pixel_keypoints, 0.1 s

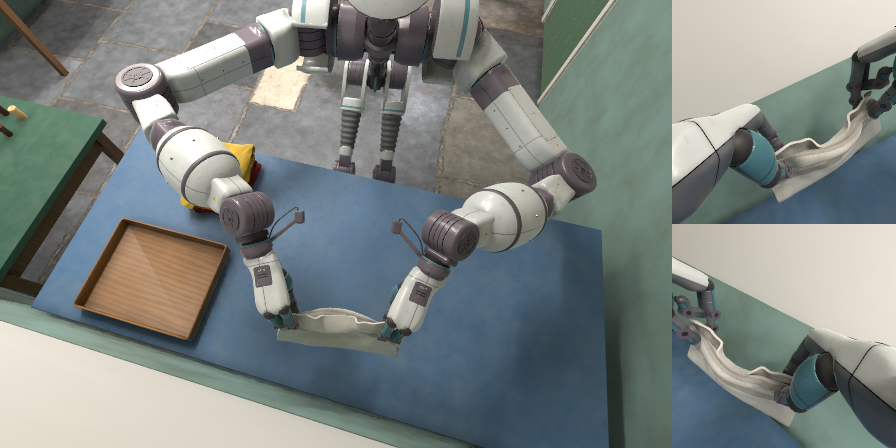R -97 206 755, 24 68 70, 7 71 -71, 1, tips 23 44 154, 24 73 155, 9 56 78. L 107 229 745, -28 63 73, 30 -66 69, 0, tips 21 -47 153, 24 -74 155, 9 -56 79. Base. Camera 1053, -2 -40 -92

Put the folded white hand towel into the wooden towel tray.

R436593500456633497456641503t499512497i502487496m500500500 L571616500548648500547660500t501490497i502512496m500500500 B494471496
